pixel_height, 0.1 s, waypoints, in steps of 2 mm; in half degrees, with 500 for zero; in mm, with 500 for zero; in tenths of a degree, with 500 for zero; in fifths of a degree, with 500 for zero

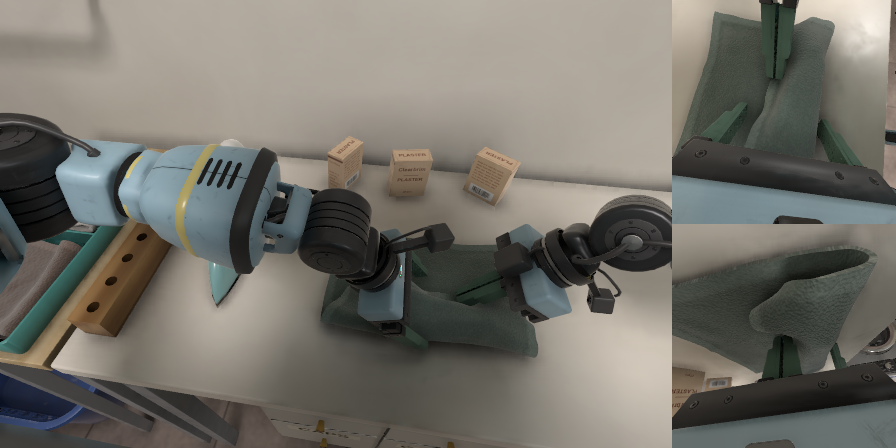R 194 432 238, -56 82 9, -15 0 -99, 2. L 120 432 225, 58 82 3, -15 14 -98, 98. Base. Head 9 49. Camera 1279, 0 75 66, 100 0 0

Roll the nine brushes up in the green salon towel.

R466296423500500499499 L418302427515500498500 B500500500 E501500
